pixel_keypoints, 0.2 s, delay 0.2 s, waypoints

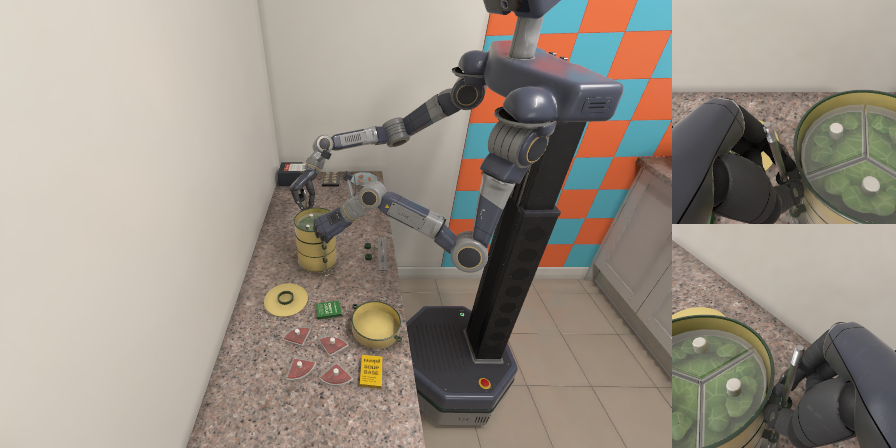R -105 -55 1267, 21 97 16, -92 25 -30, 0, tips 16 35 124, 16 56 125, 7 44 64, -10 41 58, -21 41 52. L -40 31 1145, -16 47 87, 92 -25 30, 0, tips 16 -36 124, 17 -57 125, 6 -44 65, -10 -41 58, -21 -40 53. Base. Camera 872, -3 -81 -58

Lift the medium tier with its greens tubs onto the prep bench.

R461418492472467492467470492t501516495i503483493m500501499r499501499l500501499 L491478488489505489484508489t500484495i501515494m500499498r500499499l500500499 B500500500
